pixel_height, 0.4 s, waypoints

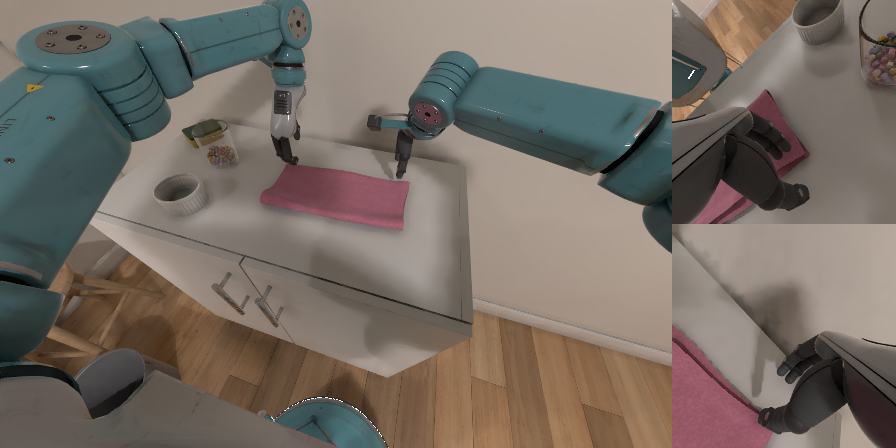R 147 327 430, 0 100 0, 20 0 98, 46, tips 15 16 125, 21 77 125, 4 77 125. L -102 316 481, 9 92 37, 18 -38 91, 46, tips 15 -16 124, 21 -77 125, 4 -77 125. Camera 370, 0 79 62, 100 0 0

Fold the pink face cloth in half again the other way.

R407146093500496500499t500500500i500500500m500500500 L289126105500496499501t500500500i500500500m500500500
